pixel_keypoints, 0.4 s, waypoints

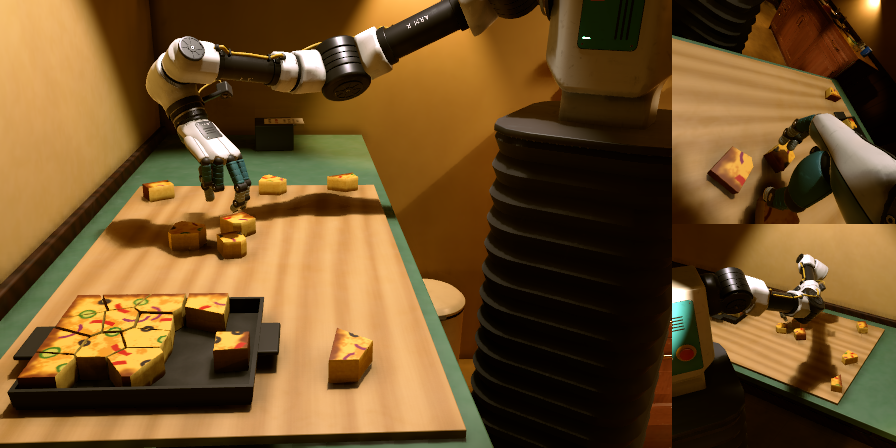R -195 -44 1075, -1 94 35, 76 23 -61, 59, tips 15 9 125, 23 83 125, 7 84 125, -10 40 66, -22 39 60. Base. Camera 439, 1 -93 -36

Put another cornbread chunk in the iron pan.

R383361494372456496403471493t500500500i500500500m500501500r500500499l500500499 B466500475
